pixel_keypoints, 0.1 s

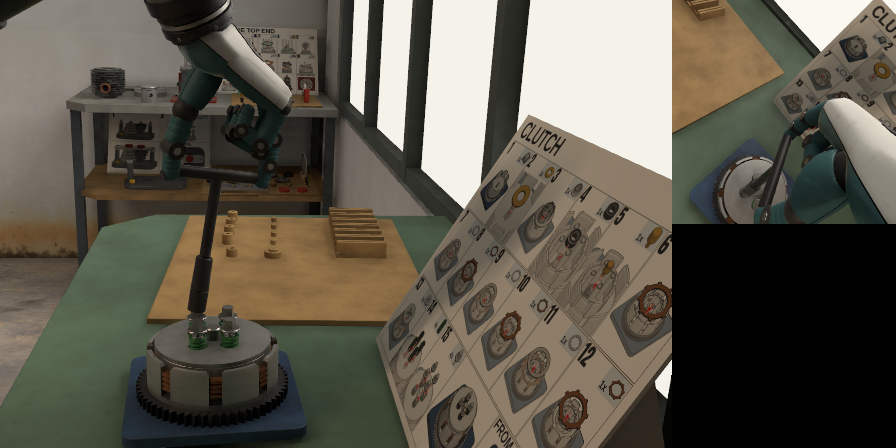R -105 -49 712, -27 90 34, 84 5 53, 52, tips 14 1 124, 15 90 126, 7 45 62, -10 43 56, -22 41 51. Base. Camera 1175, 4 -96 -28

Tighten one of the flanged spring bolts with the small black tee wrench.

R402222490347415501406420489t501518500i501481500m500500500r500500500l500500500 B500500500
